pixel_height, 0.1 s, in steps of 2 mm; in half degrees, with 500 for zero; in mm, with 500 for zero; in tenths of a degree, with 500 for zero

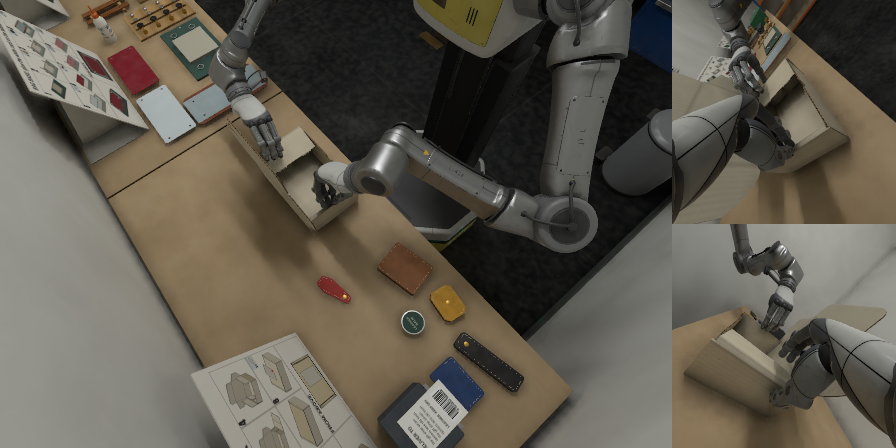R -208 768 551, 20 81 -55, 48 -57 -67, 55, tips 13 15 134, 25 86 136, 7 86 135, -11 86 131. L -49 766 402, -19 97 -18, 70 0 -71, 0, tips 18 -44 132, 24 -54 134, 7 -55 134, -12 -52 132. Base. Camera 1654, -5 91 40, 100 5 0

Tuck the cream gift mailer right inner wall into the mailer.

R274152442506504512499t500501500i500501500m500500500r500500500 L332199442500500500500t502477488i497513493m499506497r500500500 B500500500
